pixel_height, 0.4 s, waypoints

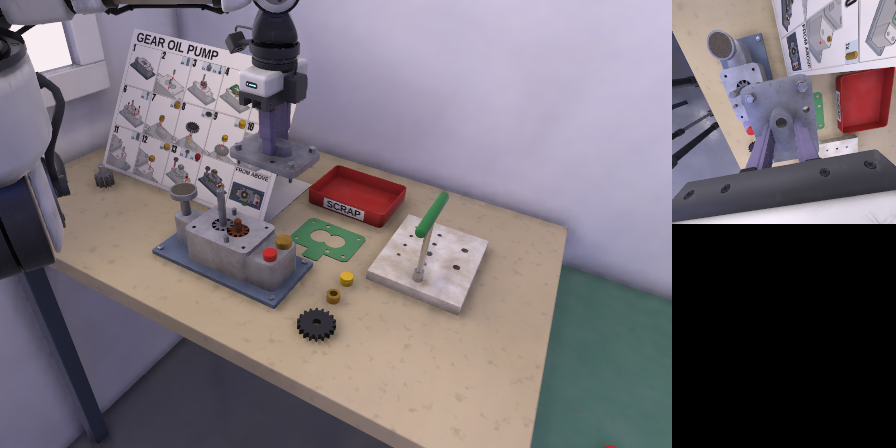R -72 316 654, 0 100 0, 46 0 89, 26. Base. Camera 517, 4 58 81, 100 -7 0

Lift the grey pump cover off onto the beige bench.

R170133201500500500474 B500500500
